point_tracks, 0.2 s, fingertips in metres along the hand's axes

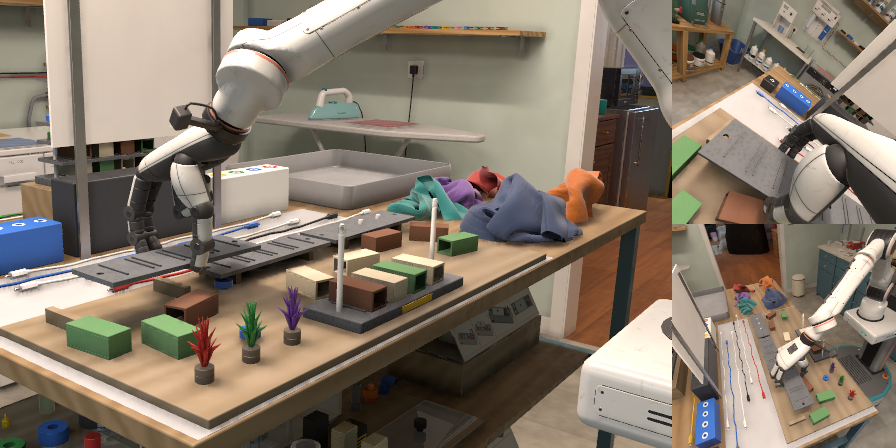R -228 39 1082, -5 97 23, -79 -17 58, 79, tips 21 16 177, 34 116 178, 9 117 178, -14 61 79, -31 59 72. Base. Camera 1233, 3 -97 -23
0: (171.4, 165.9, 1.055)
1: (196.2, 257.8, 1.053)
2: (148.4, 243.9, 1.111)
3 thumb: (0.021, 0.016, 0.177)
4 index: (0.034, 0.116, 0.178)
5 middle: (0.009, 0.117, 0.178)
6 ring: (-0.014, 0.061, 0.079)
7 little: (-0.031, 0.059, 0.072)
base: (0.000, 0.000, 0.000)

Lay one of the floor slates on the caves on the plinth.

0: (205.5, 152.7, 1.067)
1: (227.0, 242.3, 1.070)
2: (185.6, 231.9, 1.119)
3 thumb: (0.022, 0.038, 0.175)
4 index: (0.033, 0.104, 0.177)
5 middle: (0.009, 0.107, 0.176)
